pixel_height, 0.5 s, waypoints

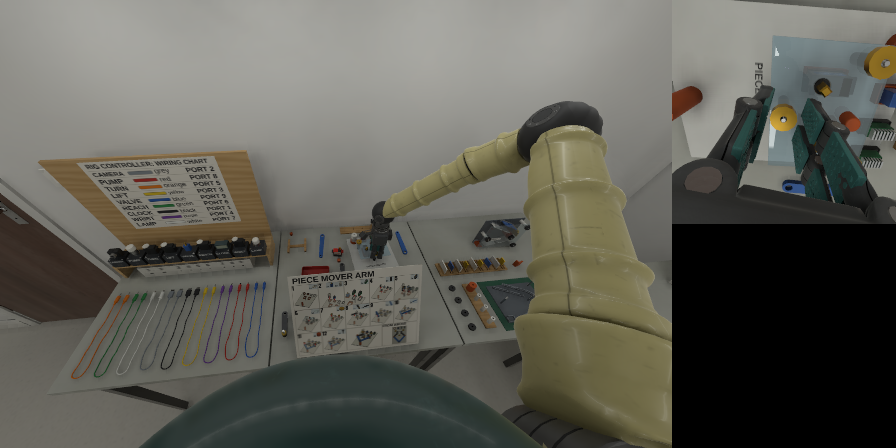R 175 783 612, 0 100 1, 5 -1 100, 31. Base. Head -5 45. Camera 853, 0 71 71, 100 0 0

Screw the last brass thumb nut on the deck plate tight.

R375251070500500500486 B500500500
